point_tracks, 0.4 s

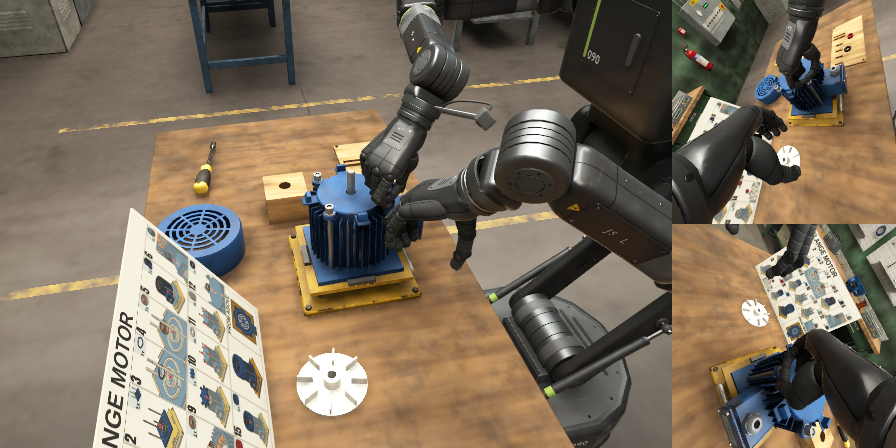R 87 -36 850, -8 72 69, -66 48 -58, 0, tips 18 42 102, 20 52 104, 6 45 63, -10 43 56, -22 42 51. L 131 32 678, 1 77 64, 73 43 -54, 59, tips 15 -10 125, 21 -84 126, 4 -84 125, -13 -85 122, -28 -87 109. Base. Camera 702, -1 -77 -64
0: (398.8, 142.6, 0.768)
1: (390.1, 198.8, 0.856)
2: (383.1, 204.2, 0.844)
3: (0.018, 0.042, 0.102)
4: (0.020, 0.052, 0.104)
5: (0.006, 0.045, 0.063)
6: (-0.010, 0.043, 0.056)
7: (-0.022, 0.042, 0.051)
10: (443.2, 172.4, 0.602)
11: (457.3, 260.2, 0.657)
12: (408.6, 233.3, 0.700)
13: (0.015, -0.010, 0.125)
14: (0.021, -0.084, 0.126)
15: (0.004, -0.084, 0.125)
16: (-0.013, -0.085, 0.122)
17: (-0.028, -0.087, 0.109)
base: (0.000, 0.000, 0.000)

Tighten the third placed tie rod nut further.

0: (397.3, 144.4, 0.771)
1: (390.2, 199.0, 0.862)
2: (381.1, 205.9, 0.847)
3: (0.018, 0.031, 0.106)
4: (0.018, 0.065, 0.108)
5: (0.006, 0.043, 0.073)
6: (-0.010, 0.040, 0.065)
7: (-0.021, 0.039, 0.059)
10: (442.8, 172.4, 0.602)
11: (457.0, 260.2, 0.657)
12: (408.1, 233.2, 0.700)
13: (0.015, -0.009, 0.125)
